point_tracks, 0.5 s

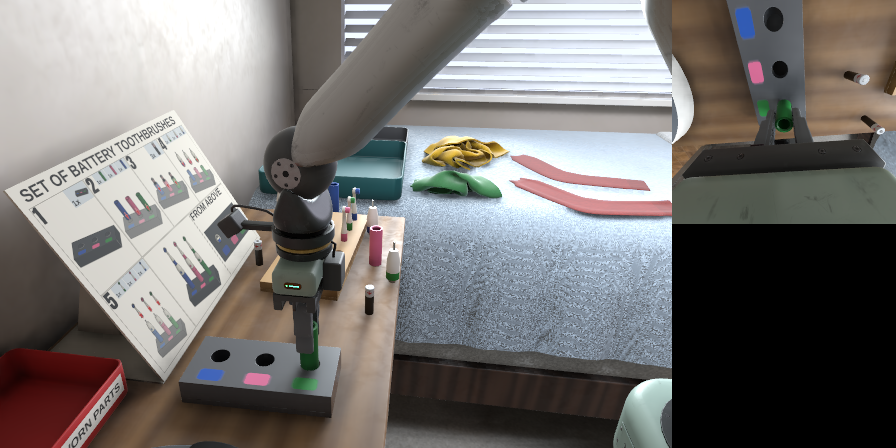R -35 138 613, 1 90 43, 17 -42 89, 23. Base. Camera 467, -1 -90 -43
0: (303.2, 248.6, 0.562)
1: (303.0, 344.8, 0.594)
2: (310.5, 323.3, 0.632)
base: (0.000, 0.000, 0.000)

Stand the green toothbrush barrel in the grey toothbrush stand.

0: (303.2, 256.9, 0.567)
1: (304.7, 345.8, 0.609)
2: (308.2, 335.5, 0.627)
